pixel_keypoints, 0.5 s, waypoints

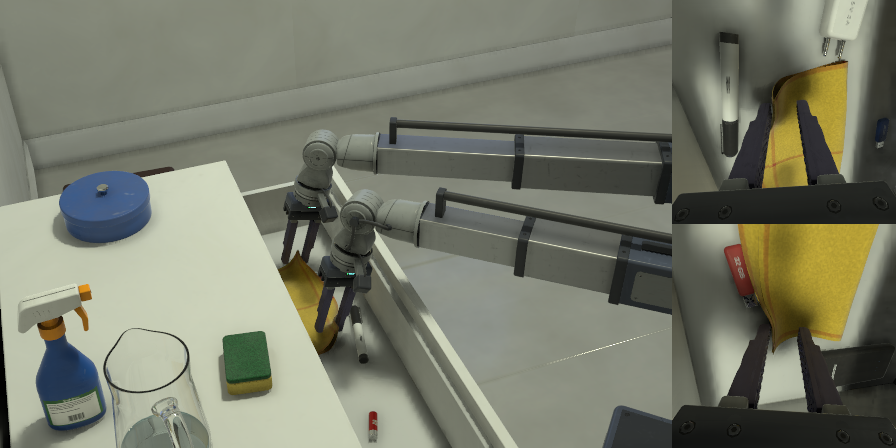R -79 64 1738, -22 83 51, -92 0 -39, 29. L -11 178 1580, -23 83 51, -92 -1 -40, 26. Camera 1124, -3 -80 -60

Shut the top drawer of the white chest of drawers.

R473468500471546500445545498 L511565500479645498506645500
